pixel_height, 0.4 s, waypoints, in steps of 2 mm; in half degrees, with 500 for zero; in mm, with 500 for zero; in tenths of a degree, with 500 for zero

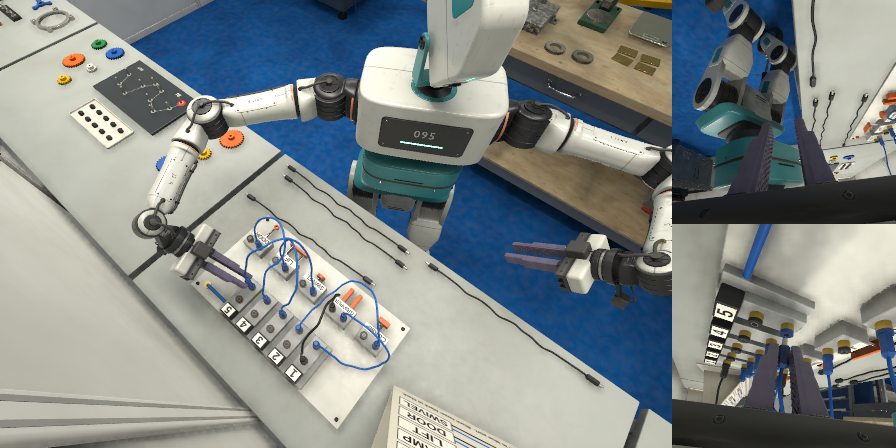R -233 829 302, 68 68 -25, 34 0 94, 14. L 432 736 338, -53 71 47, -67 0 -74, 27. Base. Camera 1767, 0 87 49, 100 0 0

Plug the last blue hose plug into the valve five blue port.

R244280467500500500486 L514252515 B500500500
